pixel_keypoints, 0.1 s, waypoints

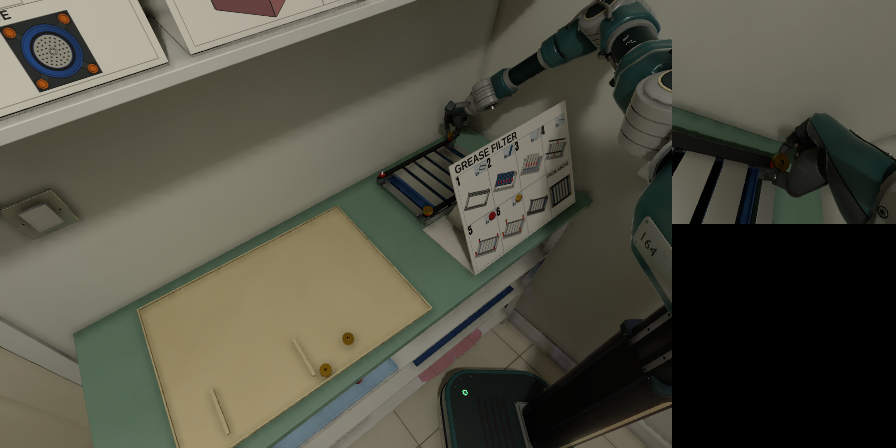R 390 -308 1199, 7 64 76, -31 -71 63, 12, tips 16 27 124, 16 64 125, 7 44 69, -10 41 62, -22 41 56. Base. Camera 1649, -7 -65 -76

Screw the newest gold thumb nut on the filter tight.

R620315500617368497611358502t492498500i508503500m500500499r500500500l500500499 B500500500
